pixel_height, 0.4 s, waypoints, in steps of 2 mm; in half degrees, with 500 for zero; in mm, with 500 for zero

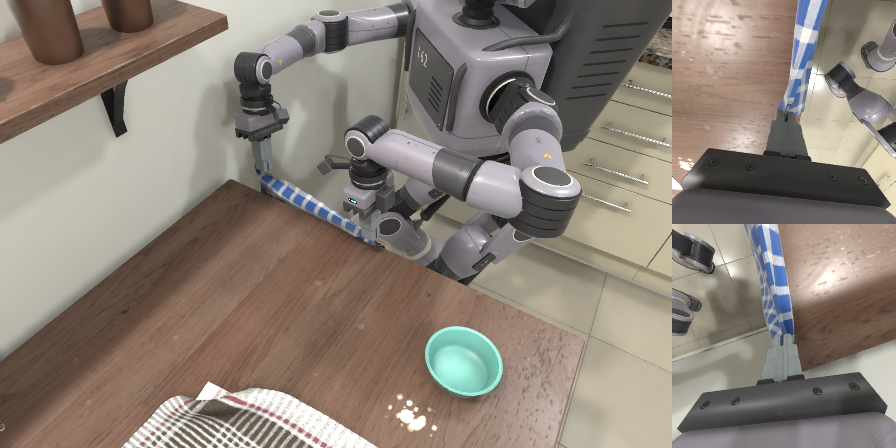R -150 653 850, 4 97 -22, -62 -15 -77, 2. L 79 659 650, 9 99 -6, 63 -1 78, 2. Camera 1486, 1 70 71, 100 -2 0

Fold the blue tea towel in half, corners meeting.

R245177408484512516501 L338257404497513498501
